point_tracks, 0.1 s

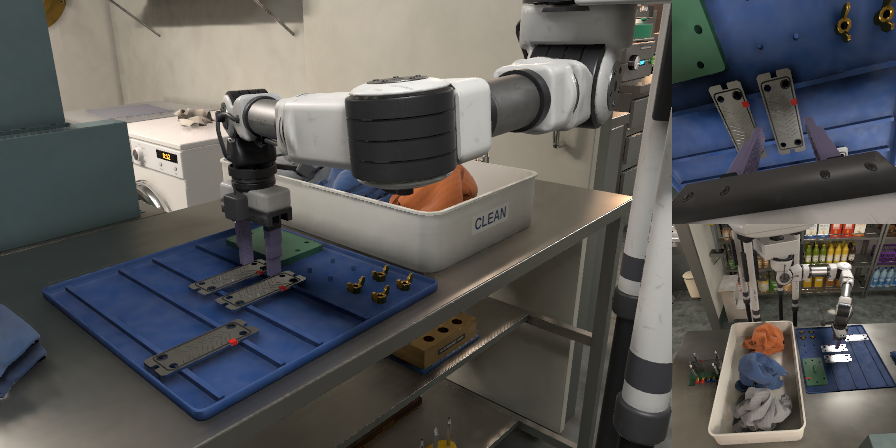R -116 57 881, 3 94 33, 71 21 -67, 56. Base. Camera 403, -3 -94 -33
0: (253.0, 184.2, 0.842)
1: (243.8, 254.1, 0.906)
2: (274.8, 266.8, 0.856)
base: (0.000, 0.000, 0.000)

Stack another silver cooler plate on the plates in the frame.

0: (253.3, 184.1, 0.843)
1: (244.2, 253.8, 0.907)
2: (275.0, 266.6, 0.856)
